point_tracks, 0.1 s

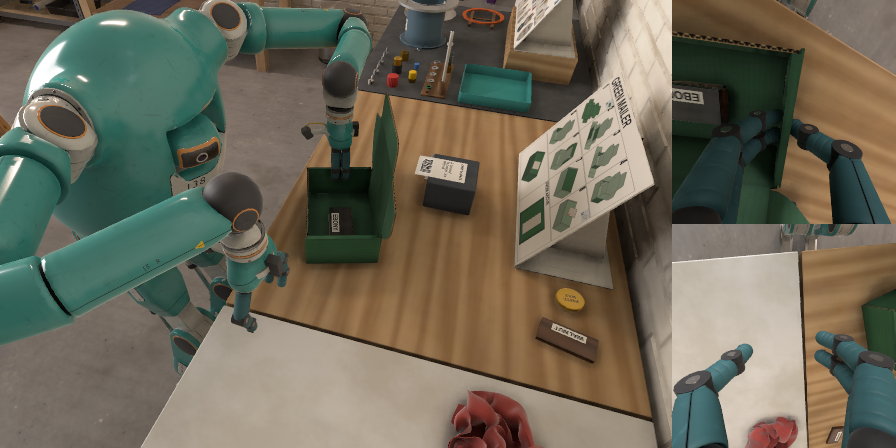R -114 120 736, 3 62 78, 34 -74 57, 69, tips 0 -44 146, 12 42 147, -12 42 147. L 6 -121 1101, -1 72 69, -10 -69 72, 3, tips 0 12 144, 12 -8 145, -12 -9 146. Base. Camera 742, 1 -72 -70
0: (248.8, 256.1, 0.642)
1: (249.7, 323.6, 0.711)
2: (274.2, 276.1, 0.762)
3: (0.000, -0.044, 0.146)
4: (0.012, 0.042, 0.147)
5: (-0.012, 0.042, 0.147)
10: (338.4, 127.5, 1.018)
11: (337.0, 168.4, 1.109)
12: (338.1, 174.5, 1.093)
13: (0.000, 0.012, 0.144)
14: (0.012, -0.008, 0.145)
15: (-0.012, -0.009, 0.146)
base: (0.000, 0.000, 0.000)

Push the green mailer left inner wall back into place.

0: (248.9, 256.0, 0.642)
1: (249.7, 323.7, 0.711)
2: (274.4, 275.8, 0.762)
4: (0.012, 0.043, 0.147)
5: (-0.012, 0.043, 0.147)
10: (336.1, 128.0, 1.018)
11: (334.6, 169.0, 1.109)
12: (336.2, 174.2, 1.095)
13: (0.000, -0.014, 0.129)
14: (0.012, 0.012, 0.135)
15: (-0.012, 0.013, 0.134)
